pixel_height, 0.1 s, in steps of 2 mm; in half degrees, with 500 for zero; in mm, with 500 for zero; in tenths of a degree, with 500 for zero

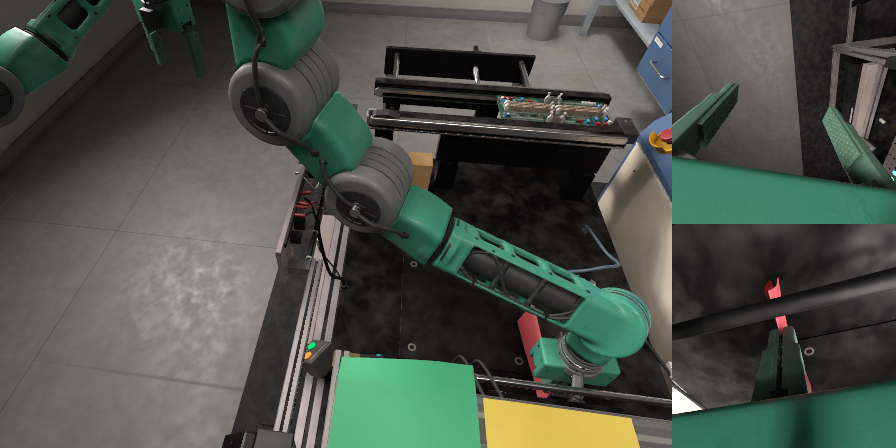R 375 763 289, 0 100 0, -99 0 13, 2. L -340 456 879, 2 100 2, 87 0 -50, 104. Base. Camera 1411, 0 74 67, 100 0 0

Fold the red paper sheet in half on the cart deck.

R546388324500500500498 L180063477 B500500500
